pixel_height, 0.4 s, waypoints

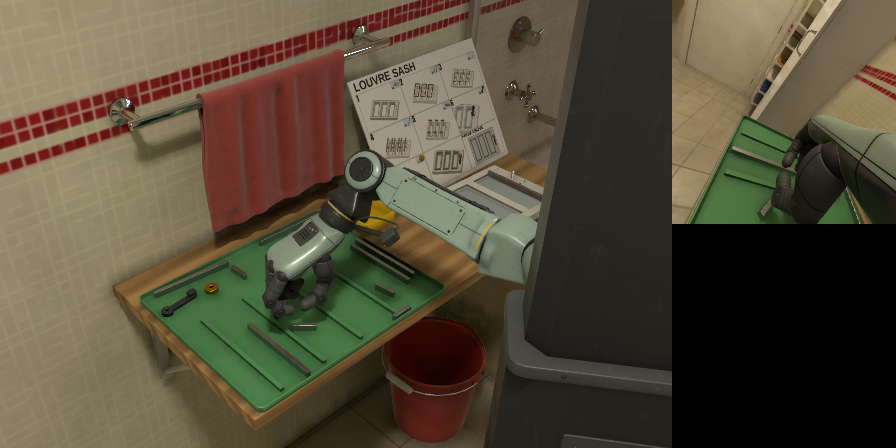R -70 769 902, -10 99 -5, -89 -11 -44, 1, tips 22 42 129, 24 71 130, 8 52 90, -13 49 80. Base. Camera 832, 0 55 84, 100 0 0

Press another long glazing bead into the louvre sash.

R276331045499479501499t500500500i500499500m500500500r500500500 B500500500
